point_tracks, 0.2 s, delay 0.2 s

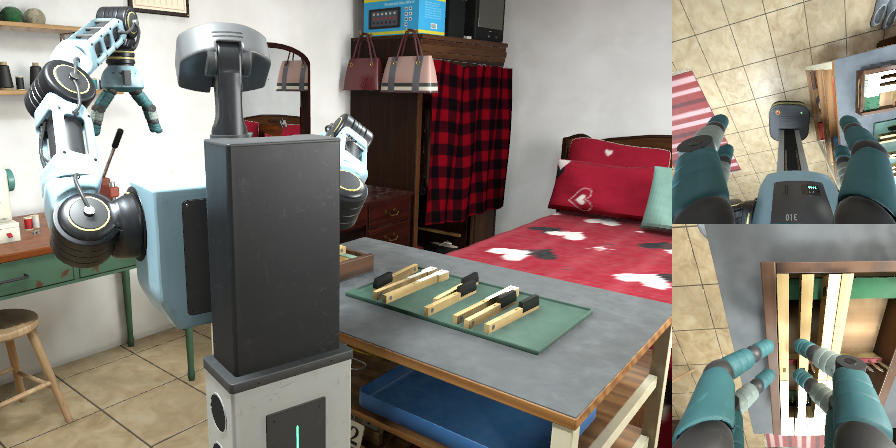R -88 33 1723, 0 97 23, 71 16 -69, 20, tips 18 -18 131, 19 18 131, -19 18 131, -19 -18 131. L -464 -211 1300, 0 97 23, 83 -12 54, 112, tips 19 66 131, 19 -66 131, -19 -66 131, -19 66 131. Base. Camera 520, 0 -97 -23
0: (304.2, 193.7, 1.696)
1: (300.2, 233.0, 1.737)
2: (309.4, 235.4, 1.709)
3: (0.018, -0.018, 0.131)
4: (0.019, 0.018, 0.131)
5: (-0.019, 0.018, 0.131)
6: (-0.019, -0.018, 0.131)
10: (120.3, 70.9, 1.273)
11: (154.3, 126.1, 1.336)
12: (93.1, 128.1, 1.264)
13: (0.019, 0.066, 0.131)
14: (0.019, -0.066, 0.131)
15: (-0.019, -0.066, 0.131)
16: (-0.019, 0.066, 0.131)
base: (0.000, 0.000, 0.000)

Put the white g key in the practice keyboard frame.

0: (311.8, 188.2, 1.691)
1: (308.3, 227.7, 1.733)
2: (316.2, 230.2, 1.702)
4: (0.019, 0.017, 0.131)
5: (-0.019, 0.017, 0.131)
10: (120.2, 70.9, 1.273)
11: (154.3, 126.1, 1.336)
12: (93.1, 128.2, 1.264)
